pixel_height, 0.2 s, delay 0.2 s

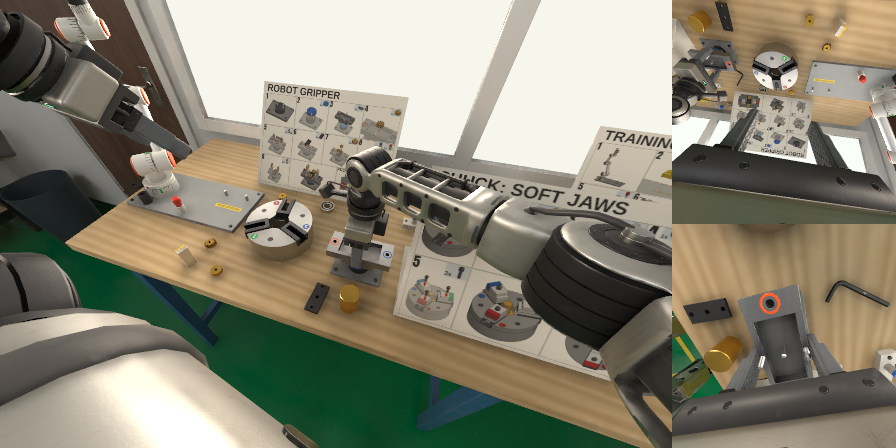R 54 437 344, 0 100 0, 32 0 95, 61. L -247 171 327, 26 83 49, -89 0 46, 69. Base. Head 29 46. Camera 499, 0 72 70, 100 0 0

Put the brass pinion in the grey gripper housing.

R360249064500500500513 L155194233470455501475 B500500500
